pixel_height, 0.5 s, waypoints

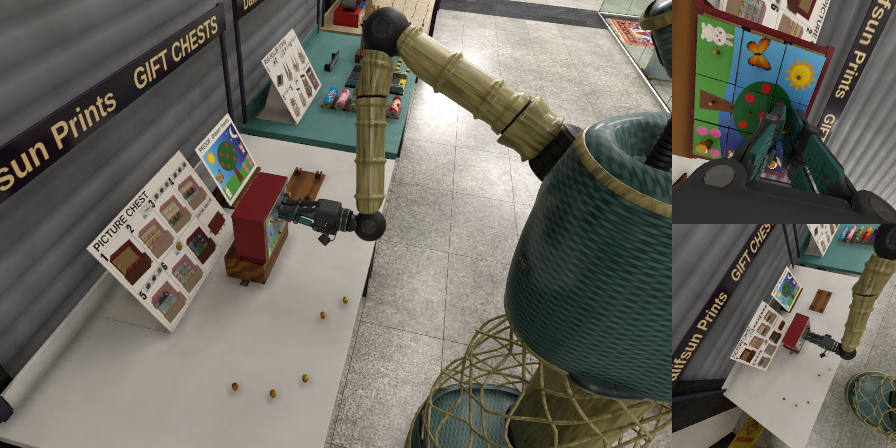R -93 784 944, -97 0 23, 0 -100 0, 9. Base. Camera 987, 3 66 75, 100 -5 0

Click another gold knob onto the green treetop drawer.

R284208202500500500491 B500500500
